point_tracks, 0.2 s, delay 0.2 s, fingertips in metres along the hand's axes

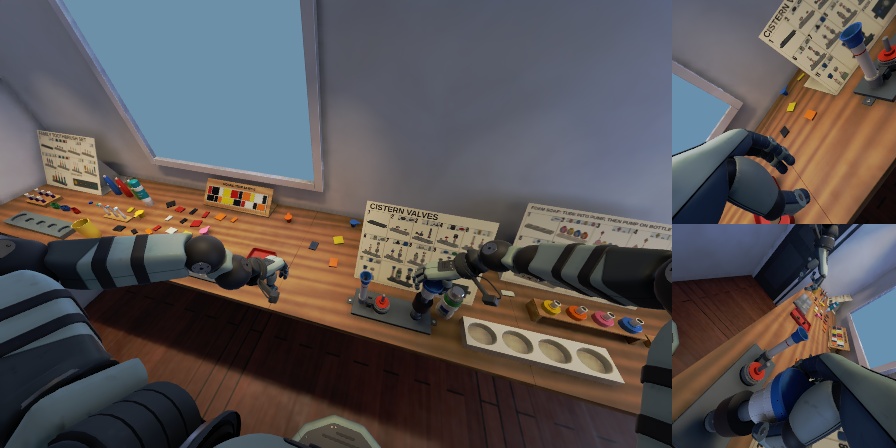R 263 182 631, 1 72 70, -94 -23 24, 48, tips 13 9 104, 18 70 105, 3 70 105, -11 70 102. L -162 163 638, 0 72 70, -36 65 -67, 28, tips 13 -19 105, 20 -59 105, 5 -60 105, -8 -34 55. Base. Head 16 44. Camera 754, 0 -72 -70
0: (442.3, 262.5, 0.547)
1: (441.0, 291.4, 0.623)
2: (415.9, 284.2, 0.639)
3 thumb: (0.013, 0.009, 0.104)
4 index: (0.018, 0.070, 0.105)
5 middle: (0.003, 0.070, 0.105)
6 ring: (-0.011, 0.070, 0.102)
10: (269.6, 254.2, 0.554)
11: (273.5, 287.4, 0.622)
12: (282.3, 273.6, 0.654)
13 thumb: (0.013, -0.019, 0.105)
14 index: (0.020, -0.059, 0.105)
15 middle: (0.005, -0.060, 0.105)
16 ring: (-0.008, -0.034, 0.055)
base: (0.000, 0.000, 0.000)
head: (0.280, 0.767)

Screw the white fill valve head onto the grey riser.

0: (442.5, 262.8, 0.547)
1: (437.2, 285.5, 0.636)
2: (419.6, 290.7, 0.625)
3 thumb: (0.013, 0.014, 0.104)
4 index: (0.018, 0.064, 0.105)
5 middle: (0.003, 0.063, 0.105)
6 ring: (-0.011, 0.066, 0.102)
10: (269.4, 254.2, 0.554)
11: (273.4, 287.3, 0.622)
12: (282.2, 273.6, 0.654)
13 thumb: (0.012, -0.019, 0.105)
